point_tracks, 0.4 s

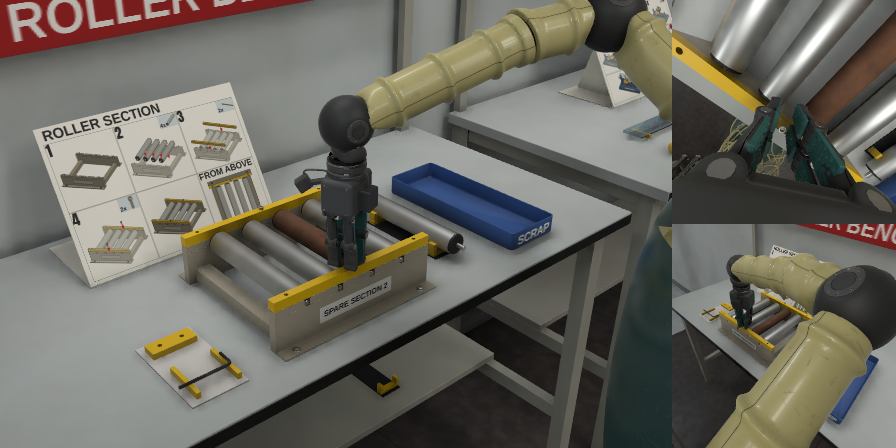R 18 50 1322, 1 88 47, 46 -42 78, 18. Camera 783, -1 -88 -47
0: (345.7, 187.9, 1.266)
1: (340.5, 258.3, 1.307)
2: (350.8, 248.1, 1.337)

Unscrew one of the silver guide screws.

0: (351.0, 186.2, 1.272)
1: (339.7, 252.2, 1.325)
2: (362.1, 249.9, 1.331)
